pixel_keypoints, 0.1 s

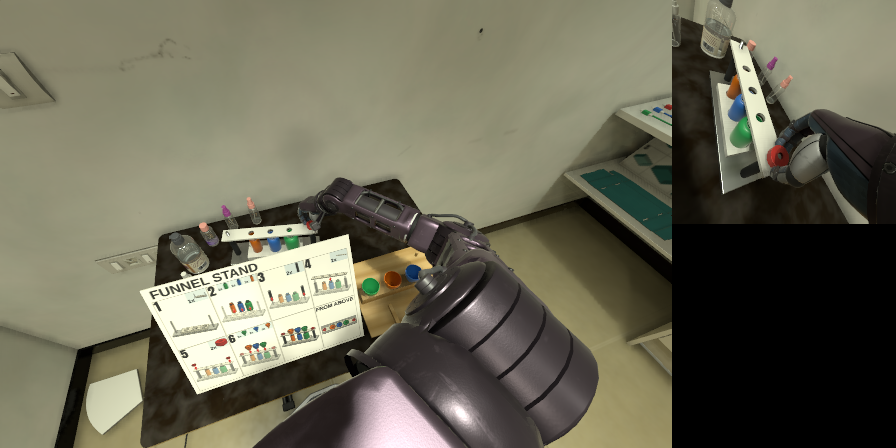R -72 0 770, -1 61 79, -74 -53 41, 22, tips 8 21 105, 20 56 105, 6 55 105, -8 34 51, -18 33 47. Base. Head -42 52. Camera 742, 0 -61 -79

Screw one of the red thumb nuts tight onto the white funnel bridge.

R470456500481503502466495497t502497499i500505500m500505499r500500501l500500501 B500500500 E500500
